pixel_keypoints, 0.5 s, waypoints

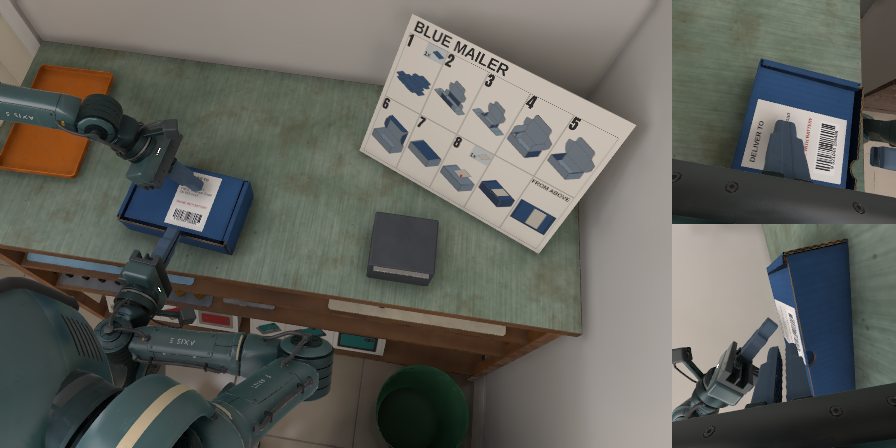R -296 23 962, 24 -77 59, -7 59 81, 6. L -266 -75 1004, 55 46 70, -24 89 -39, 0. Base. Camera 984, 1 -40 -92

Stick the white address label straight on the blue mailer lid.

R307601500335510498338524503 L305406498
